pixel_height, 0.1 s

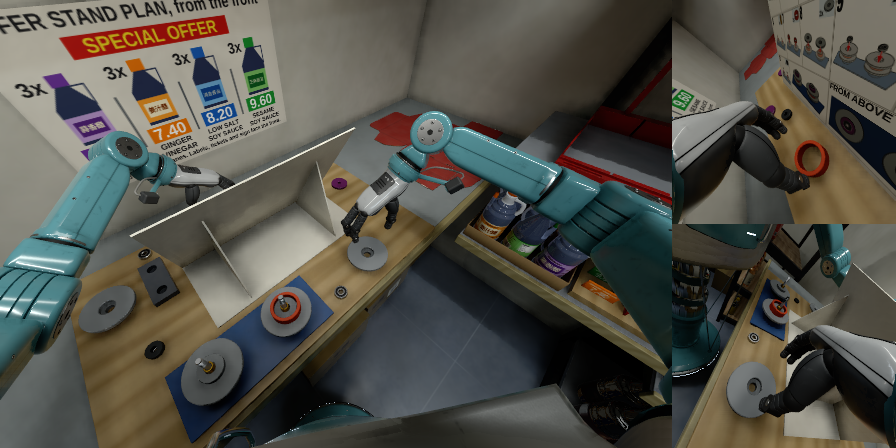R 78 413 342, 0 100 0, -92 0 -39, 68, tips 15 5 124, 21 88 125, 4 88 125. L -310 448 451, 0 100 0, -74 0 -68, 71, tips 15 -4 125, 21 -90 126, 4 -90 125. Base. Camera 526, 0 75 66, 100 0 0

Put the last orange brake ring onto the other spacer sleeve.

R370229113500500500501t500500500i500500500m500500500 L216207075500500500501t500500500i500500500m500500500
